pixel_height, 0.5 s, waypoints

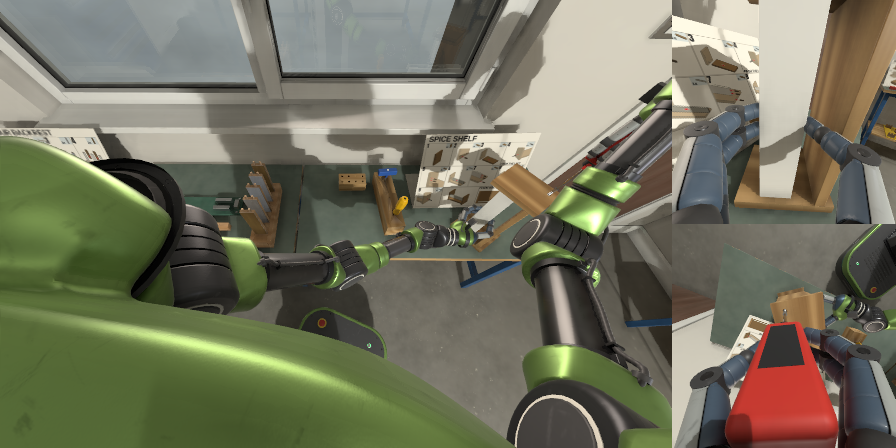R 621 377 387, 1 100 0, -89 1 -46, 35, tips 0 -25 145, 12 27 146, -12 27 146. L 518 683 392, 82 0 57, 57 0 -82, 41, tips 0 28 144, 12 -30 146, -12 -30 146. Base. Camera 831, 0 88 47, 100 0 0

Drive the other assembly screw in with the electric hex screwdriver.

R603153448500501500485t500535483i500467486m500467486 L483216148500500500485t500463482i500533488m500533488 B500500500
